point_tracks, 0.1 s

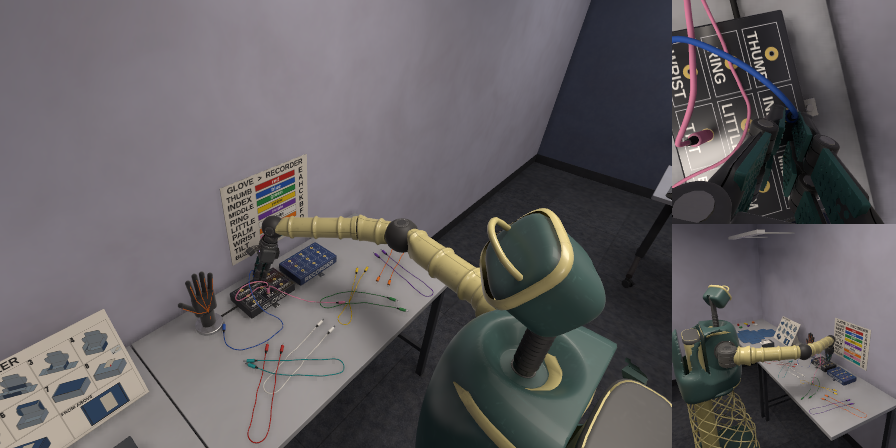R -306 203 1566, -31 83 47, -29 -55 79, 11. Base. Camera 1152, 3 -82 -58
0: (265.8, 249.6, 1.510)
1: (259.6, 275.9, 1.554)
2: (258.6, 270.9, 1.578)
base: (0.000, 0.000, 0.000)

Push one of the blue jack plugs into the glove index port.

0: (265.8, 250.1, 1.512)
1: (259.5, 275.5, 1.560)
2: (258.8, 272.2, 1.576)
